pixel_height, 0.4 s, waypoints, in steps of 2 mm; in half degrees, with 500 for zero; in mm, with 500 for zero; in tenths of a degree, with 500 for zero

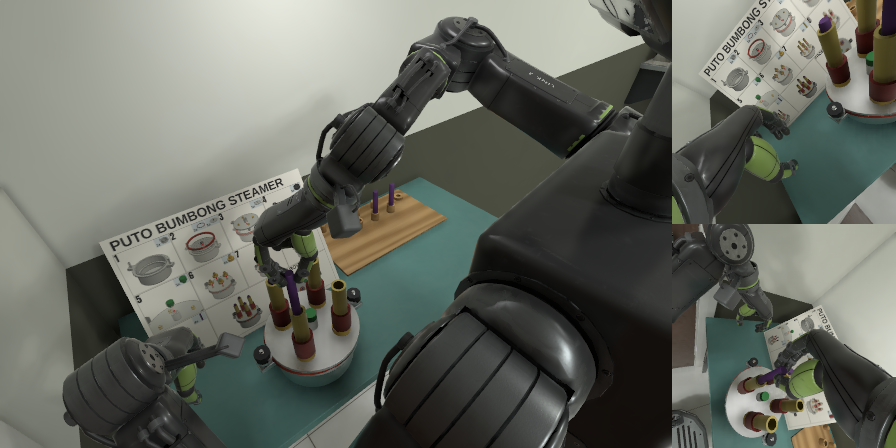R -87 355 336, -3 100 0, -100 -3 8, 7, tips 15 35 124, 24 56 125, 6 57 125, -10 42 58, -22 41 52. L -246 498 260, 0 100 0, 35 0 -94, 41, tips 15 -19 124, 23 -75 125, 6 -75 125, -10 -40 66, -22 -39 60. Base. Camera 1470, -4 62 78, 100 6 0

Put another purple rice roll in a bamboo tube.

R290279553500500500493t500504499i499497499m501497499r500500500l500500500 L194379486500500500501t500500500i500501500m500500500r500500500l500501500 B500500500
